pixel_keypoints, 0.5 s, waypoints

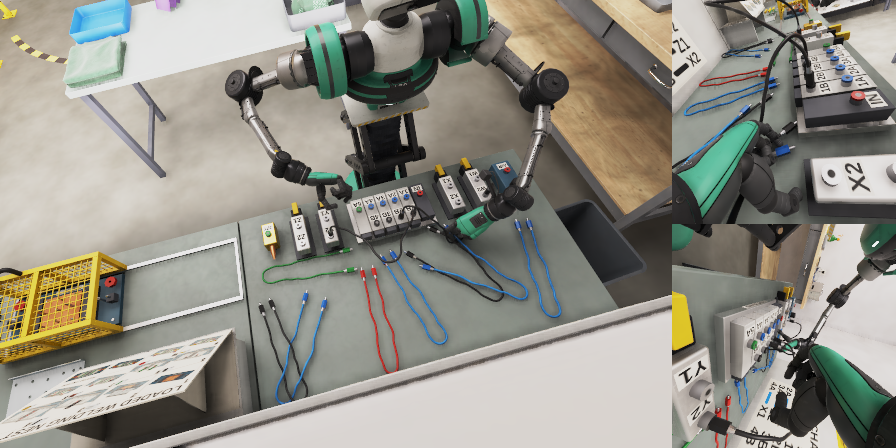R 20 -54 983, 48 88 2, 86 -48 15, 11, tips 18 29 106, 17 65 107, 7 43 74, -10 40 66, -21 39 59. L 392 1 1056, -5 12 99, 81 -57 11, 44, tips 15 -6 120, 15 -87 121, 6 -44 74, -10 -40 66, -21 -39 59. Base. Camera 992, -9 -45 -89

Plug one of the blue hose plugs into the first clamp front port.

R487421500500477499511468501t500499500i500500500m500500500r500500500l501500499 L637488503626490502614503503t500500500i501500499m500500500r500499500l500500501 B500500500
